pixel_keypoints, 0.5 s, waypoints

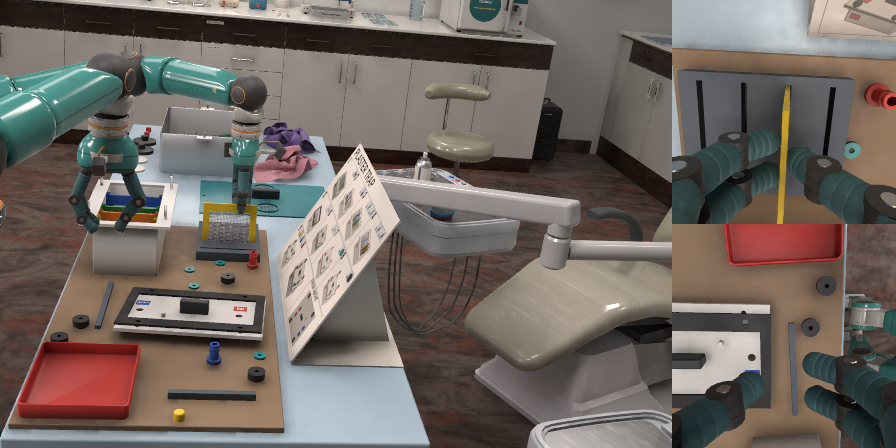R -364 -4 1306, -13 92 37, -99 -7 -15, 24, tips 0 -21 145, 12 20 147, -12 20 146. L -196 -41 1704, -11 92 37, 11 38 -92, 2, tips 0 10 146, 12 -10 146, -12 -9 147. Base. Camera 720, 10 -92 -37

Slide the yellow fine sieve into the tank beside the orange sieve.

R273388500288497500256494500t500500500 L410369495406455497406451493t500490497i500506499m500509498
